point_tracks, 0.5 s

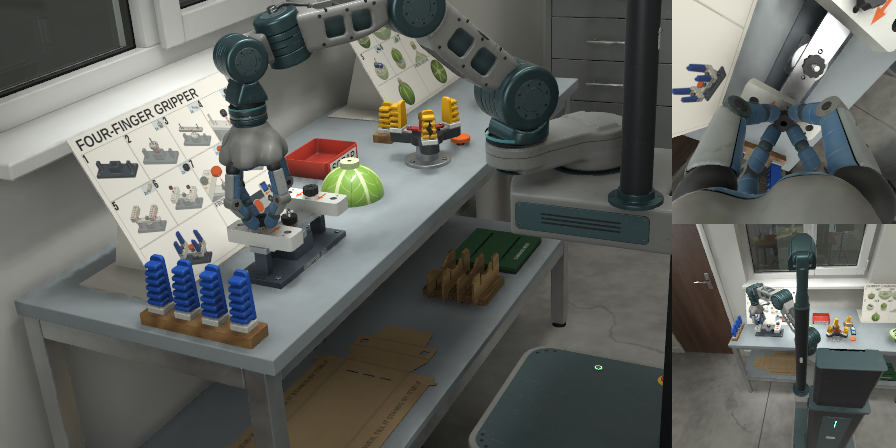R -120 -13 1557, 10 92 38, 71 20 -67, 20, tips 0 -20 156, 20 0 156, 0 18 156, -19 0 156. Base. Camera 706, -9 -91 -40
0: (251.7, 145.0, 1.512)
1: (253.5, 212.6, 1.571)
2: (269.5, 217.4, 1.544)
3: (0.000, -0.020, 0.156)
4: (0.020, 0.000, 0.156)
5: (0.000, 0.018, 0.156)
6: (-0.019, 0.000, 0.156)
base: (0.000, 0.000, 0.000)

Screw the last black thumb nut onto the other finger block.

0: (254.1, 145.3, 1.513)
1: (264.9, 212.8, 1.569)
2: (258.7, 218.4, 1.548)
3: (0.000, 0.003, 0.141)
4: (-0.020, 0.001, 0.126)
5: (0.000, -0.022, 0.124)
6: (0.020, 0.001, 0.126)
